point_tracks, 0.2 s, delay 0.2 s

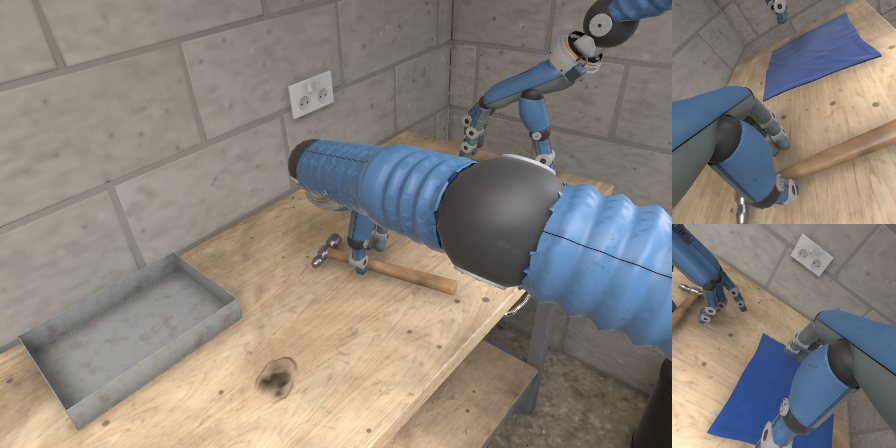R 359 -139 1025, 9 83 55, -71 -33 62, 154, tips 26 -17 196, 37 167 199, 7 168 200, -22 168 194. L 70 60 1026, 9 82 56, -39 55 -74, 55, tips 24 -35 198, 36 -115 200, 7 -116 199, -29 -220 167. Camera 649, -9 -83 -55
0: (511.1, 102.4, 0.959)
1: (545.5, 168.0, 0.971)
2: (468.9, 147.8, 1.079)
3: (0.026, -0.017, 0.196)
4: (0.037, 0.167, 0.199)
5: (0.007, 0.168, 0.200)
6: (-0.022, 0.168, 0.194)
10: (364.8, 203.2, 0.959)
11: (362.1, 262.0, 0.998)
12: (374.1, 241.0, 1.054)
13: (0.024, -0.035, 0.198)
14: (0.036, -0.115, 0.200)
15: (0.007, -0.116, 0.199)
16: (-0.029, -0.220, 0.167)

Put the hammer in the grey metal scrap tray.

10: (373.2, 197.5, 0.974)
11: (371.9, 255.6, 1.013)
12: (379.4, 234.6, 1.071)
15: (0.007, -0.115, 0.200)
16: (-0.029, -0.222, 0.165)
